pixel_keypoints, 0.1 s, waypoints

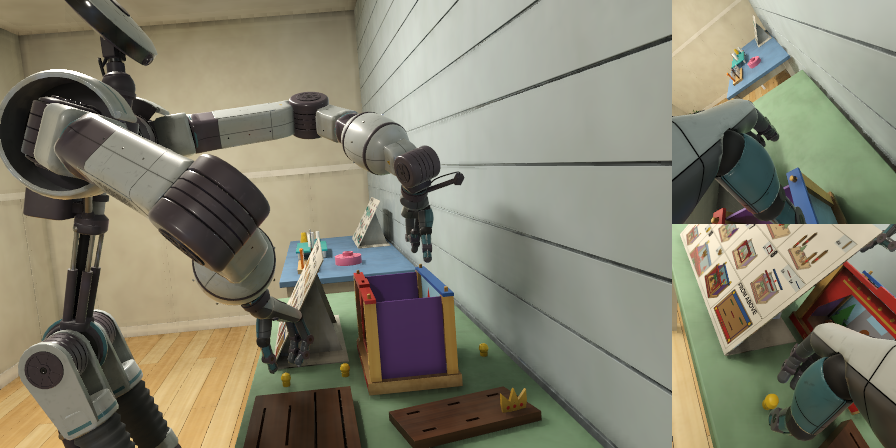R -119 310 1215, 8 99 11, 73 -13 67, 39, tips 21 29 153, 30 87 155, 6 88 154. L 219 71 1387, 8 99 11, 8 11 -99, 86, tips 21 14 152, 21 -130 153, 8 -54 93. Base. Camera 1252, -9 -99 -11

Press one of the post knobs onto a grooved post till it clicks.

R441630505437711507455701503t500500500i500500500m500500500 L580471500588544503579535497t501499500i500500500m500500500 B500500500
